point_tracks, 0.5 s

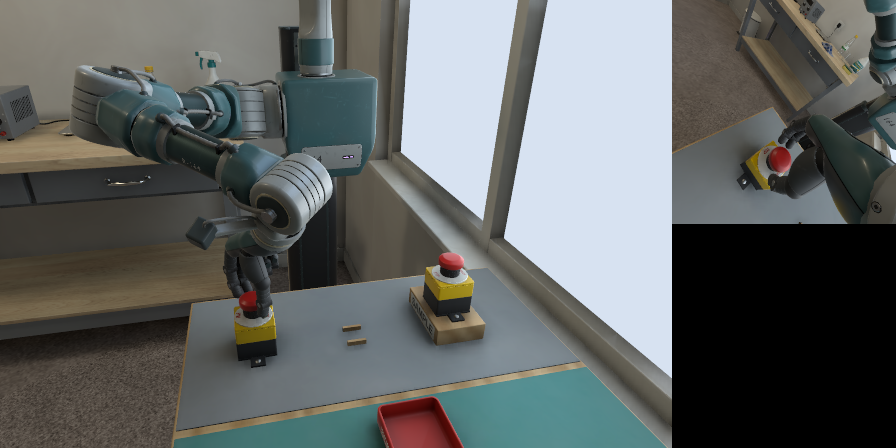R -123 108 640, 0 90 44, -60 -35 72, 48, tips 15 15 124, 24 78 125, 6 78 126, -10 41 66, -22 39 60. Base. Camera 465, 0 -90 -44
0: (243.1, 223.3, 0.587)
1: (261.9, 308.3, 0.616)
2: (240.6, 286.2, 0.665)
3: (0.015, 0.015, 0.124)
4: (0.024, 0.078, 0.125)
5: (0.006, 0.078, 0.126)
6: (-0.010, 0.041, 0.066)
7: (-0.022, 0.039, 0.060)
base: (0.000, 0.000, 0.000)

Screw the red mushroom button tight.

0: (243.1, 223.2, 0.587)
1: (259.4, 305.8, 0.621)
2: (242.6, 288.3, 0.660)
3: (0.015, 0.022, 0.124)
4: (0.024, 0.070, 0.125)
5: (0.006, 0.069, 0.125)
6: (-0.010, 0.041, 0.065)
7: (-0.021, 0.039, 0.059)
